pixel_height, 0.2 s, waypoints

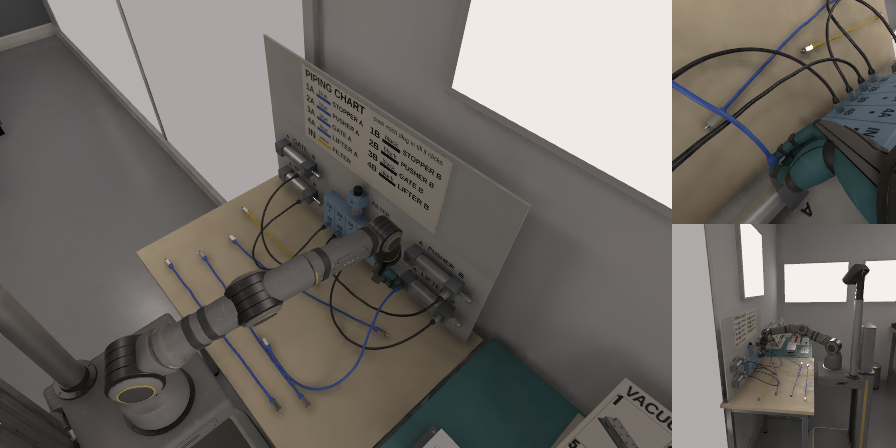R 159 966 636, 60 75 -26, -50 61 61, 5, tips 13 32 103, 19 48 106, 3 51 105. Base. Camera 1058, 0 75 66, 100 -1 0

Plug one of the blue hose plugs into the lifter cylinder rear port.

R397285092501500499495t505528484i497477488m501488494 B500500500
